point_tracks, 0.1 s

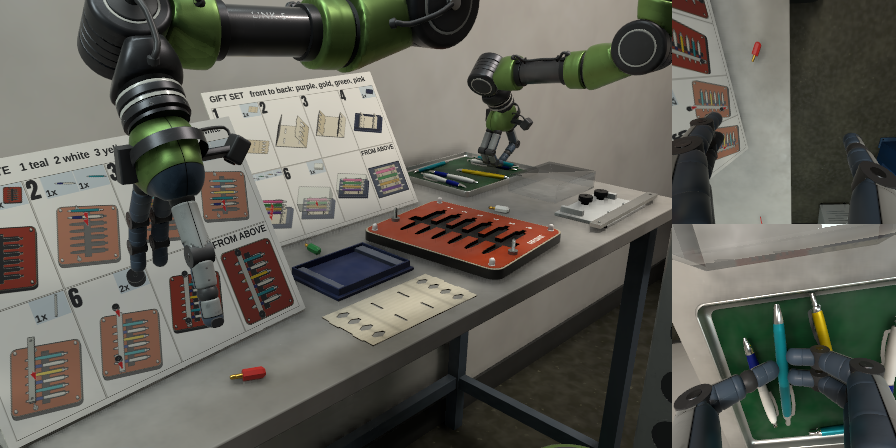R 398 -144 1618, 0 94 34, -77 22 -60, 7, tips 0 -13 128, 12 11 130, -12 10 130. L -148 52 619, 1 94 34, 58 28 -77, 126, tips 0 75 145, 12 -74 147, -12 -74 147. Base. Camera 449, -1 -94 -34
0: (501.9, 115.1, 1.576)
1: (501.1, 163.1, 1.626)
2: (494.3, 164.9, 1.610)
3: (0.000, -0.013, 0.128)
4: (0.012, 0.011, 0.130)
5: (-0.012, 0.010, 0.130)
10: (163.8, 153.9, 0.577)
11: (210.0, 308.3, 0.563)
12: (148.0, 254.6, 0.675)
13: (0.000, 0.075, 0.145)
14: (0.012, -0.074, 0.147)
15: (-0.012, -0.074, 0.147)
base: (0.000, 0.000, 0.000)

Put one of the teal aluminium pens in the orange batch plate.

0: (502.0, 114.0, 1.575)
1: (500.7, 162.1, 1.623)
2: (494.9, 163.7, 1.610)
3: (0.000, -0.011, 0.127)
4: (0.012, 0.009, 0.129)
5: (-0.012, 0.008, 0.129)
10: (163.8, 154.0, 0.578)
11: (210.0, 308.4, 0.563)
12: (148.0, 254.7, 0.675)
